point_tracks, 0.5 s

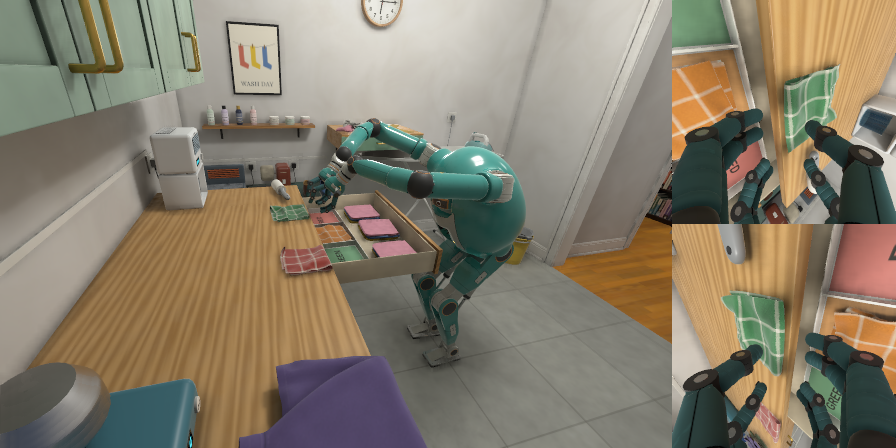R -100 -118 1357, -57 82 3, 69 46 55, 47, tips 0 -32 145, 12 31 147, -12 31 147. L -79 -82 1290, -67 66 35, -74 -55 -38, 46, tips 0 32 146, 12 -31 147, -12 -31 147. Base. Camera 1433, 3 -90 -44
0: (328.0, 174.7, 1.353)
1: (307.2, 192.9, 1.339)
2: (318.1, 200.5, 1.376)
3: (0.000, -0.032, 0.145)
4: (0.012, 0.031, 0.147)
5: (-0.012, 0.031, 0.147)
10: (335.4, 183.9, 1.248)
11: (310.5, 199.2, 1.277)
12: (322.4, 208.1, 1.303)
13: (0.000, 0.032, 0.146)
14: (0.012, -0.031, 0.147)
15: (-0.012, -0.031, 0.147)
base: (0.000, 0.000, 0.000)

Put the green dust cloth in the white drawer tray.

0: (321.3, 180.7, 1.358)
1: (300.4, 198.8, 1.343)
2: (311.5, 206.3, 1.380)
3: (0.000, -0.033, 0.145)
10: (328.1, 190.4, 1.252)
11: (303.5, 205.4, 1.281)
12: (315.4, 214.2, 1.307)
